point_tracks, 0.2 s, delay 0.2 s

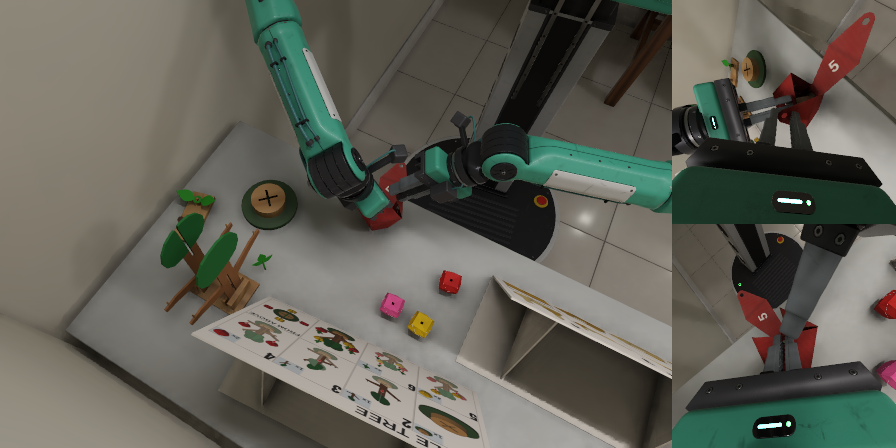R 88 -49 924, 42 16 89, 51 77 -38, 5. L 121 -61 891, -71 26 65, 70 38 61, 19. Base. Camera 888, 1 -45 -89
0: (356.4, 183.3, 0.817)
1: (376.2, 193.1, 0.929)
2: (383.1, 202.6, 0.919)
10: (454.7, 170.0, 0.812)
11: (405.3, 195.2, 0.902)
12: (392.7, 186.7, 0.879)
base: (0.000, 0.000, 0.000)

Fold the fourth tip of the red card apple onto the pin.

0: (356.3, 183.6, 0.818)
1: (374.6, 191.3, 0.932)
2: (384.6, 204.9, 0.918)
10: (444.6, 168.0, 0.811)
11: (400.4, 195.3, 0.906)
12: (387.6, 188.3, 0.887)
